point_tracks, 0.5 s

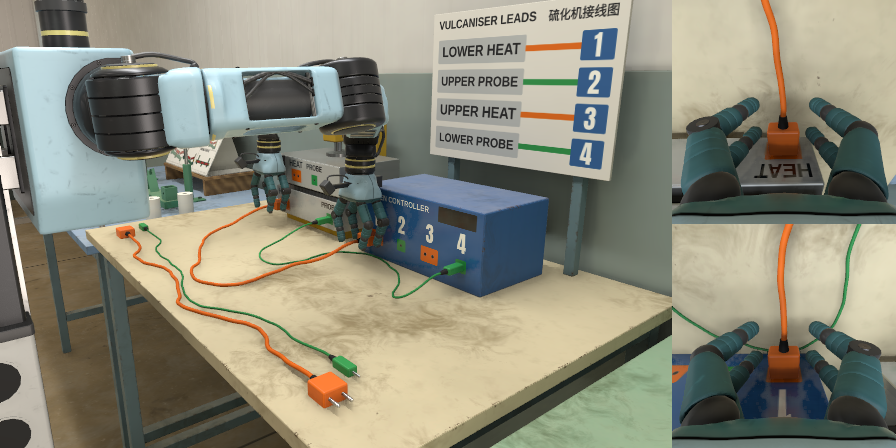R 47 28 1097, 0 97 26, -59 -21 78, 51, tips 19 -33 131, 19 34 131, -19 34 131, -19 -33 131. L -168 -51 1383, -1 96 26, -57 -22 79, 51, tips 19 34 131, 19 -33 131, -19 -34 131, -19 34 131. Base. Camera 375, -1 -96 -27
0: (359.0, 178.3, 1.066)
1: (369.3, 241.0, 1.069)
2: (347.5, 233.0, 1.124)
3: (0.019, -0.033, 0.131)
4: (0.019, 0.034, 0.131)
5: (-0.019, 0.034, 0.131)
6: (-0.019, -0.033, 0.131)
10: (268.2, 156.2, 1.351)
11: (262.6, 200.4, 1.411)
12: (275.8, 205.9, 1.355)
13: (0.019, 0.034, 0.131)
14: (0.019, -0.033, 0.131)
15: (-0.019, -0.034, 0.131)
16: (-0.019, 0.034, 0.131)
base: (0.000, 0.000, 0.000)

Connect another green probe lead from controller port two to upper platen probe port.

0: (357.9, 179.0, 1.064)
1: (368.3, 241.7, 1.067)
2: (346.5, 233.7, 1.123)
3: (0.019, -0.034, 0.131)
5: (-0.019, 0.033, 0.131)
10: (268.2, 156.2, 1.351)
11: (262.7, 200.4, 1.410)
12: (275.8, 205.8, 1.355)
13: (0.019, 0.033, 0.131)
14: (0.019, -0.034, 0.130)
16: (-0.019, 0.033, 0.131)
